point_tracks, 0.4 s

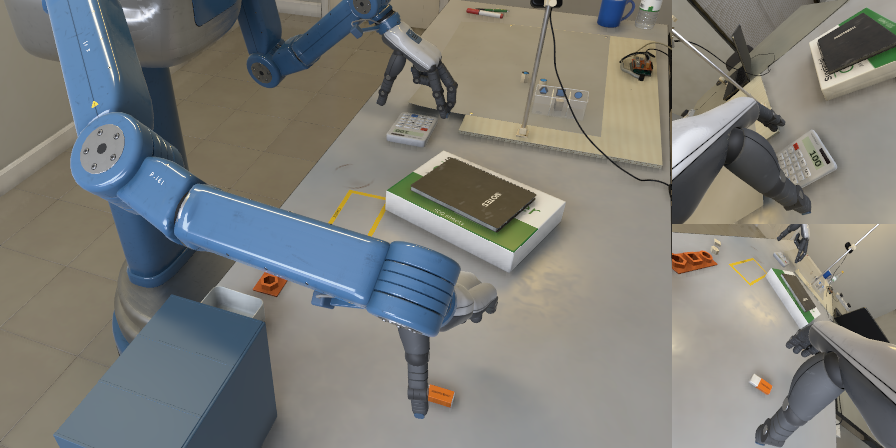R 144 189 858, 16 81 57, 36 -58 73, 136, tips 21 -22 171, 30 155 173, 5 156 174, -17 157 169, -40 153 142. L 193 -298 1494, 1 78 62, -93 -22 29, 136, tips 21 15 175, 34 -149 177, 9 -149 178, -14 -57 94, -31 -55 85. Camera 1529, -1 -78 -62
0: (429.9, 293.4, 0.790)
1: (421.2, 398.9, 0.801)
2: (447.8, 317.2, 0.915)
3: (0.021, -0.022, 0.171)
4: (0.030, 0.155, 0.173)
5: (0.005, 0.156, 0.174)
6: (-0.017, 0.157, 0.169)
7: (-0.040, 0.153, 0.142)
10: (415.6, 57.3, 1.419)
11: (382.4, 98.4, 1.517)
12: (443.2, 108.3, 1.471)
13: (0.021, 0.015, 0.175)
14: (0.034, -0.149, 0.177)
15: (0.009, -0.149, 0.178)
16: (-0.014, -0.057, 0.094)
17: (-0.031, -0.055, 0.085)

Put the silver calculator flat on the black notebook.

0: (429.9, 293.6, 0.790)
1: (421.1, 399.1, 0.802)
2: (447.7, 317.4, 0.915)
6: (-0.018, 0.158, 0.168)
10: (415.2, 59.5, 1.422)
11: (384.0, 100.9, 1.518)
12: (440.9, 109.9, 1.475)
13: (0.021, 0.005, 0.177)
14: (0.034, -0.141, 0.178)
15: (0.009, -0.140, 0.178)
16: (-0.014, -0.056, 0.094)
17: (-0.030, -0.055, 0.085)
